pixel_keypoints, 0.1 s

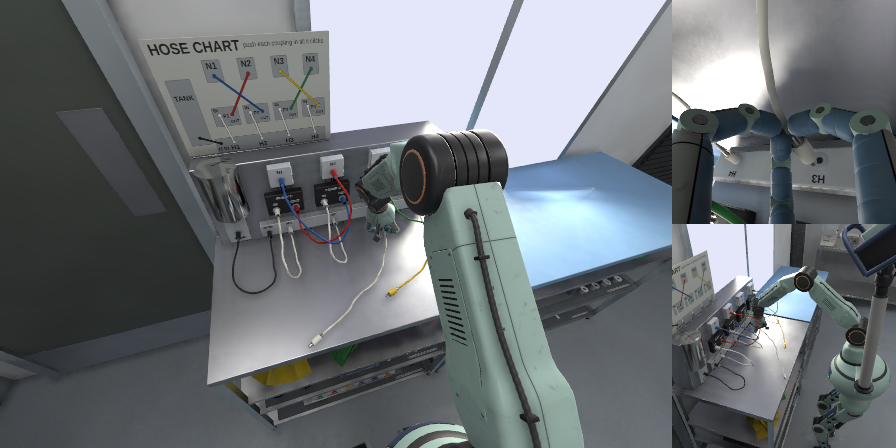R 167 14 885, 27 46 85, -74 -46 49, 5, tips 0 -11 132, 10 7 132, -9 2 132. Base. Head -15 45. Camera 696, 0 -71 -71

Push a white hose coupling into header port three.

R542478535548504535545501529t500504498i491494494m509498494 B500500500 E499500
